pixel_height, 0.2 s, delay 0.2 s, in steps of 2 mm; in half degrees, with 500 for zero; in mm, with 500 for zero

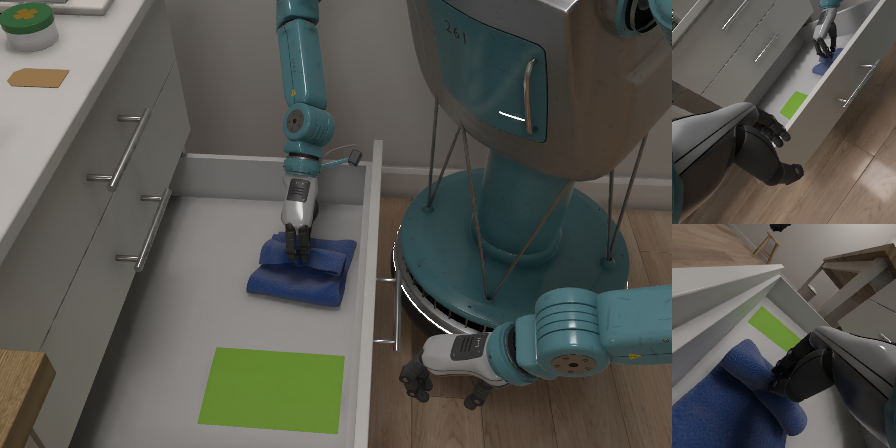R -67 866 795, -4 98 -17, -22 -17 -96, 3, tips 15 31 125, 22 49 125, 5 50 126. L 133 732 435, 0 100 0, 94 0 -34, 41, tips 15 -19 124, 21 -74 125, 4 -75 125. Camera 1227, 0 71 71, 100 1 0

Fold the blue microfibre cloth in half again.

R297253190502500499497t503530488i496481490m500491495 L447393247500500500501t500500500i500500500m500500500
